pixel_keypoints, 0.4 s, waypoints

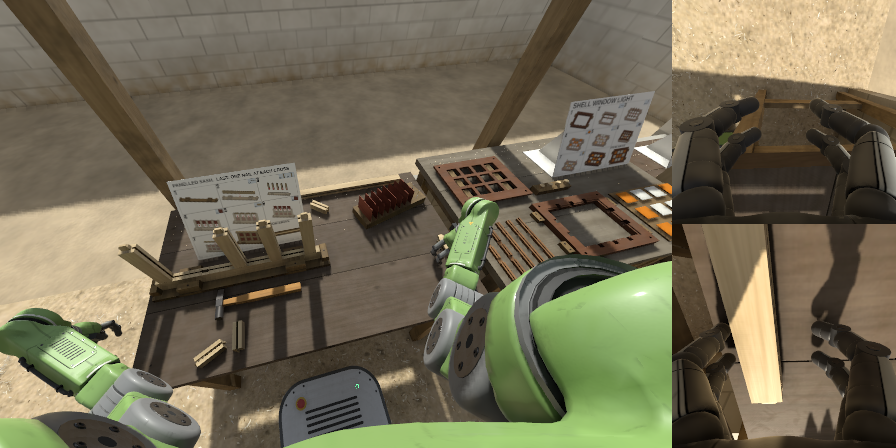R 416 119 888, 0 60 80, -97 18 -14, 82, tips 18 -62 147, 18 36 147, -18 38 147, -18 -64 147. L -678 366 704, -14 55 82, -25 -82 51, 50, tips 18 33 147, 18 -33 146, -18 -33 146, -18 33 147. Base. Head -14 53. Camera 1539, 0 -61 -80

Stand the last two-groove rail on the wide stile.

R623519501616544497603548504t500528499i500471492m500470492r500532501 L242673500t500500500i500500500m500500500r500500500 B500500500
